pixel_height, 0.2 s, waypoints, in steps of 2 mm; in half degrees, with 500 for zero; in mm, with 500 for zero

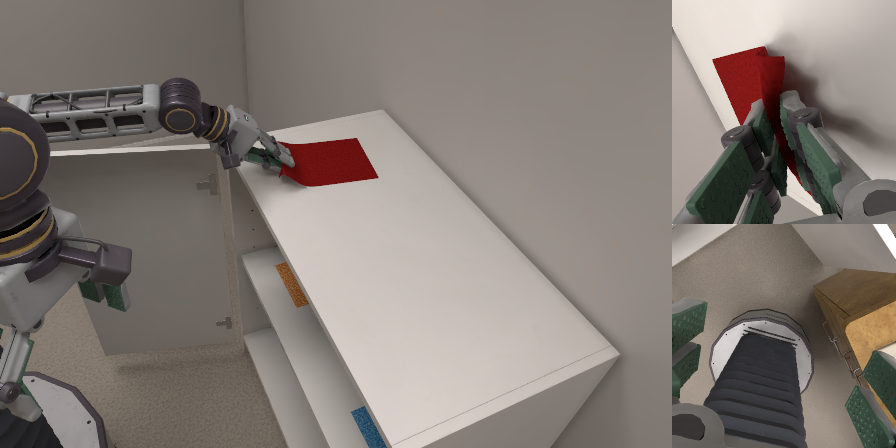R -223 441 286, 0 100 0, -34 0 -94, 112. L -67 645 880, 74 62 25, -60 78 -18, 8. Camera 1480, 5 68 73, 100 -7 0

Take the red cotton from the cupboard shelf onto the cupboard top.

R063348520500500500501 L280157419500500500514
